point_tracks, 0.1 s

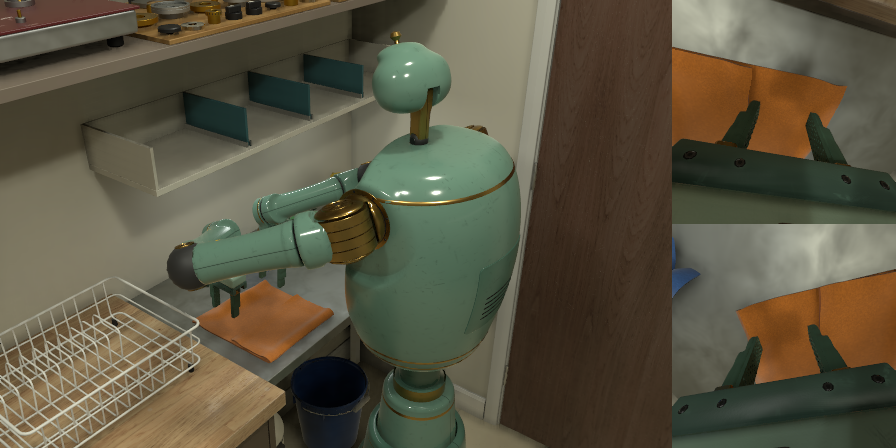R -173 145 1809, -3 86 51, 79 33 -51, 57. L -278 209 1692, -4 86 51, -79 -33 52, 57. Base. Camera 1919, -1 -88 -48
0: (270.1, 239.0, 1.748)
1: (260.2, 271.5, 1.829)
2: (281.4, 282.2, 1.789)
10: (222.3, 266.6, 1.631)
11: (214.0, 300.0, 1.712)
12: (235.6, 312.2, 1.672)
base: (0.000, 0.000, 0.000)

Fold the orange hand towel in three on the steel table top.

0: (266.4, 235.7, 1.767)
1: (257.2, 268.1, 1.846)
2: (275.4, 277.8, 1.812)
10: (213.4, 265.3, 1.638)
11: (206.1, 298.4, 1.718)
12: (224.6, 309.5, 1.685)
